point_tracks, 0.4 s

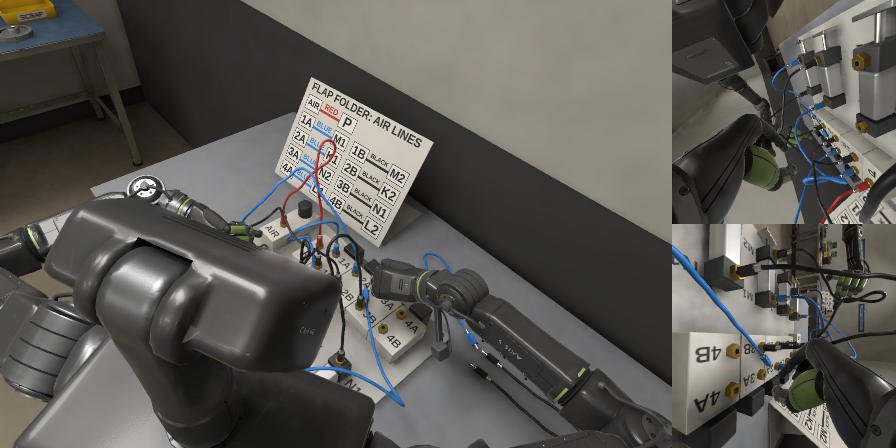R 109 132 894, 5 9 99, -99 -14 6, 6, tips 15 32 124, 16 61 125, 7 44 74, -10 40 66, -21 40 59. L -154 33 852, 85 2 53, -38 -68 63, 11, tips 15 -28 124, 15 -66 125, 6 -43 74, -10 -40 66, -21 -39 60. Base. Camera 826, 6 -70 -71
0: (392.1, 289.6, 0.775)
1: (393.5, 286.9, 0.894)
2: (381.2, 285.1, 0.895)
3: (0.015, 0.032, 0.124)
4: (0.016, 0.061, 0.125)
5: (0.007, 0.044, 0.074)
6: (-0.010, 0.040, 0.066)
7: (-0.021, 0.040, 0.059)
10: (196.2, 239.9, 0.788)
11: (255.6, 234.3, 0.862)
12: (259.8, 245.3, 0.842)
13: (0.015, -0.028, 0.124)
14: (0.015, -0.066, 0.125)
15: (0.006, -0.043, 0.074)
16: (-0.010, -0.040, 0.066)
17: (-0.021, -0.039, 0.060)
base: (0.000, 0.000, 0.000)

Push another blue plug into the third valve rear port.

0: (372.3, 289.3, 0.798)
1: (376.1, 286.5, 0.916)
2: (364.4, 284.7, 0.918)
6: (-0.010, 0.041, 0.066)
7: (-0.021, 0.040, 0.058)
10: (195.9, 240.0, 0.788)
11: (255.4, 234.4, 0.861)
12: (259.6, 245.5, 0.841)
14: (0.015, -0.065, 0.125)
15: (0.006, -0.044, 0.074)
